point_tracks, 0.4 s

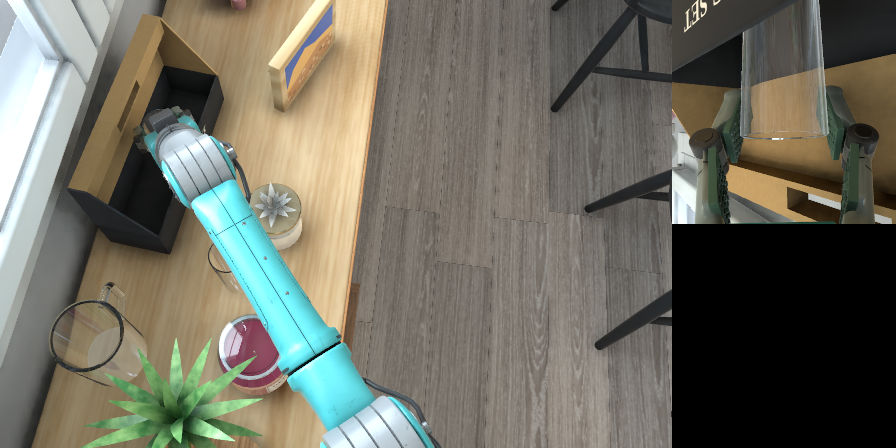R -268 -150 989, -43 -37 82, -84 50 -21, 51. Camera 960, 1 -39 -92
0: (177.5, 145.9, 0.890)
1: (180.1, 113.9, 0.996)
2: (138.5, 135.6, 0.981)

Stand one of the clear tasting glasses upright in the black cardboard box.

0: (177.8, 146.1, 0.891)
1: (185.3, 111.6, 0.999)
2: (133.7, 138.5, 0.980)
